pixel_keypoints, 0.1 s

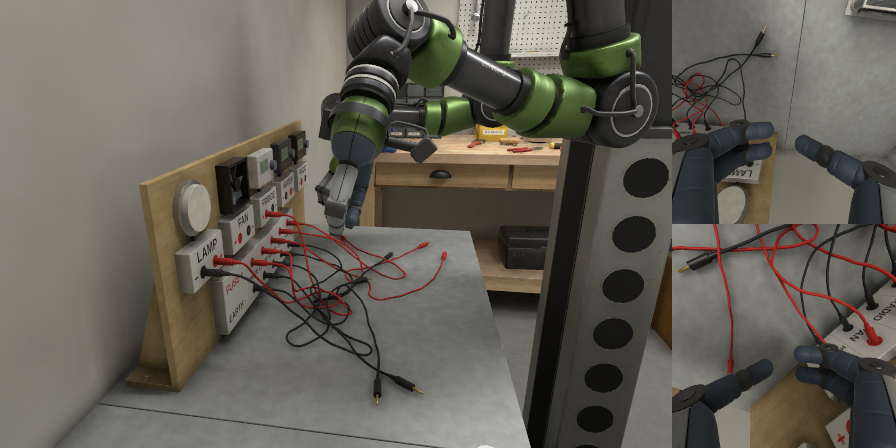R -2 -38 1110, -25 93 26, -72 0 -70, 20, tips 0 -19 129, 12 18 131, -12 18 131. L 2 7 525, -20 91 36, -18 33 -93, 20, tips 0 19 129, 12 -18 130, -12 -18 130. Base. Camera 1252, -2 -95 -33

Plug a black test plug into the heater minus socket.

R532412497524482499507478505t500500500i500500500m500500500 L524357500498516500504499500t500500500i500499500m500499500
